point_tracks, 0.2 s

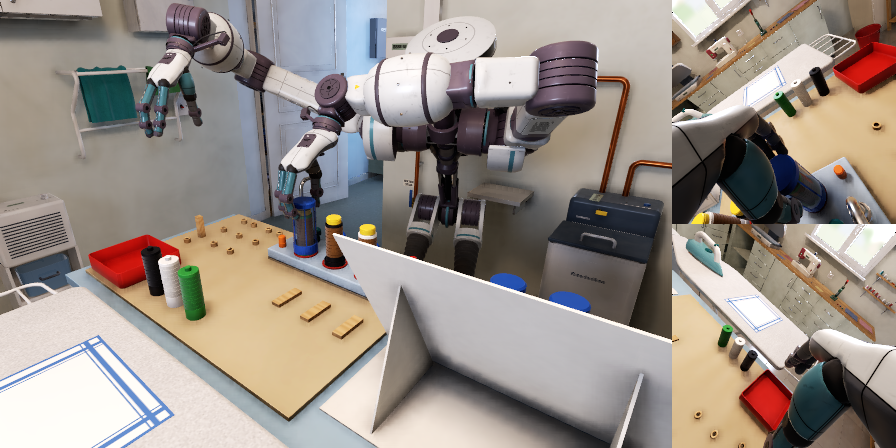R -377 -238 986, 2 92 38, -38 36 -85, 119, tips 21 -13 152, 30 130 154, 6 130 154. L -75 -43 941, 4 93 37, 60 -32 73, 64, tips 21 -16 153, 30 -99 155, 5 -100 155. Base. Camera 479, -2 -92 -38
0: (167.5, 69.3, 0.940)
1: (195.9, 118.8, 1.045)
2: (154.4, 127.9, 0.927)
3: (0.021, -0.013, 0.152)
4: (0.030, 0.130, 0.154)
5: (0.006, 0.130, 0.154)
10: (298.2, 151.8, 0.896)
11: (313.7, 199.0, 0.971)
12: (289.4, 209.6, 0.910)
13: (0.021, -0.016, 0.153)
14: (0.030, -0.099, 0.155)
15: (0.005, -0.100, 0.155)
base: (0.000, 0.000, 0.000)

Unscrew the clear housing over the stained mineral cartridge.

0: (167.5, 69.5, 0.940)
1: (195.9, 118.9, 1.045)
2: (154.4, 128.2, 0.927)
5: (0.006, 0.130, 0.155)
10: (299.5, 152.2, 0.894)
11: (318.4, 201.0, 0.960)
12: (285.4, 208.1, 0.921)
13: (0.021, -0.015, 0.153)
